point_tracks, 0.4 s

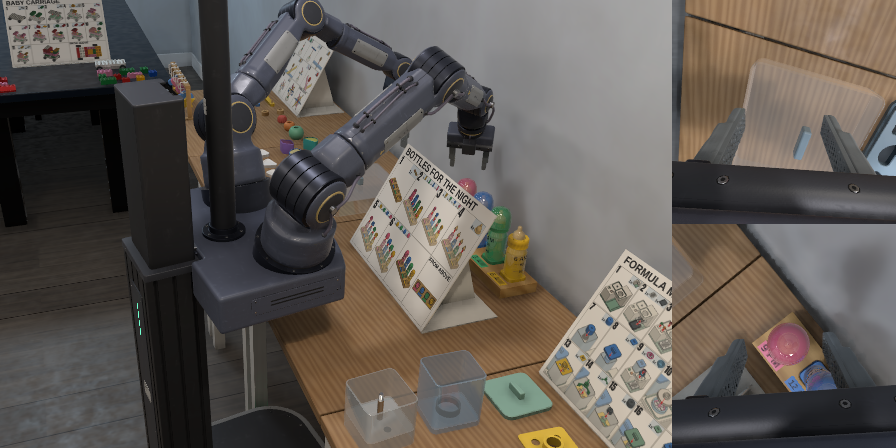R 339 -157 1876, 8 60 80, 97 13 -20, 69. L 158 -220 2049, -2 88 47, -85 22 -47, 69. Base. Camera 954, 3 -88 -47
0: (470.3, 128.8, 1.781)
1: (449.8, 159.6, 1.885)
2: (484.8, 163.5, 1.868)
10: (394.1, 103.1, 1.993)
11: (378.3, 147.1, 2.028)
12: (404.2, 141.6, 2.070)
base: (0.000, 0.000, 0.000)

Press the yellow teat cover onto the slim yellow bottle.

0: (461.5, 98.7, 1.732)
1: (440.6, 133.8, 1.833)
2: (476.5, 137.6, 1.816)
